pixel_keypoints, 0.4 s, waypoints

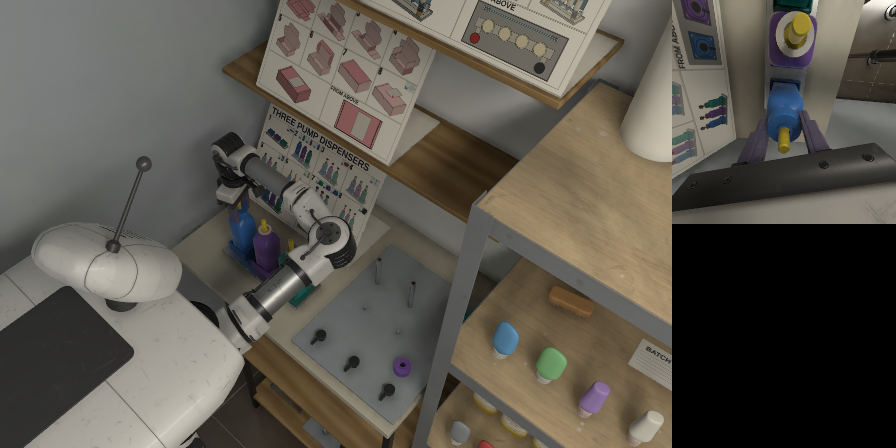R -251 -34 1638, 0 63 77, -40 71 -58, 42. Base. Camera 1423, -1 -63 -78

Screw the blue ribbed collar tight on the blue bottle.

R397433499414476492393483508 B500500500
